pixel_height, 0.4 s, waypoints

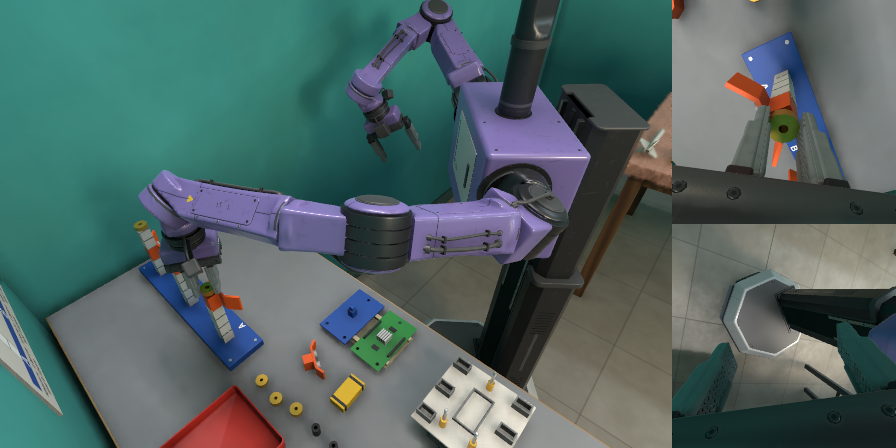R 149 566 982, 48 87 -4, 84 -48 -25, 94. L -282 569 505, 1 100 -1, -98 0 -21, 27. Base. Camera 758, -4 64 77, 100 6 0

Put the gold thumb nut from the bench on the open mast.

R399150191499500499500 L205285188501624500490 B500500500
